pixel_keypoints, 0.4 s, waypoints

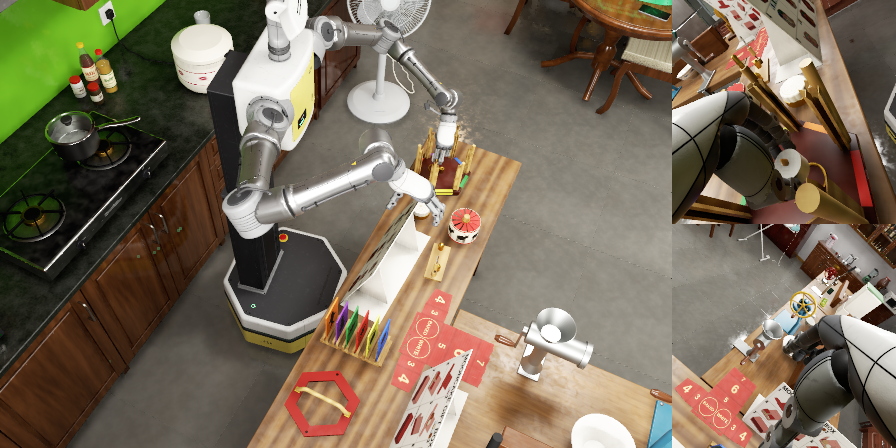R 198 -38 1600, -1 60 80, 96 24 -16, 104, tips 9 -10 133, 25 112 135, 7 113 135, -11 113 131. L 397 -264 2450, -5 61 79, 10 -79 61, 28, tips 14 -26 134, 26 -70 136, 7 -70 135, -11 -47 60. Base. Camera 1898, 1 -60 -80

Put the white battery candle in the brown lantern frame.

R582430500553468500600485500 L603375511598403509598412513t499482495i498511497m500505498r500500500 B500500500
